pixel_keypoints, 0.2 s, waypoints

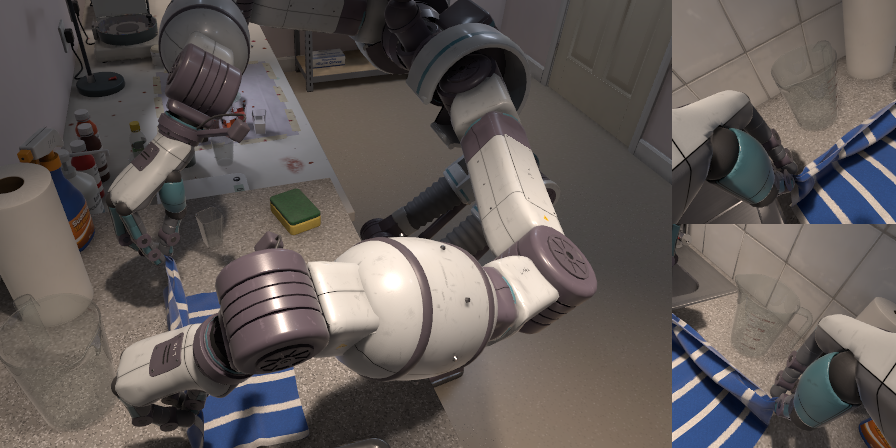R -260 38 838, 2 84 54, -81 33 -48, 0, tips 20 51 152, 31 65 155, 6 59 151. L -175 206 652, -2 63 77, 99 -7 8, 0, tips 20 -51 152, 30 -65 156, 6 -55 151. Camera 832, 1 -78 -63

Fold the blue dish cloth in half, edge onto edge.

R333434516355535515343542516t505530486i497477489m500496498 L357696520383764518367766518t505470486i498526488m501505497
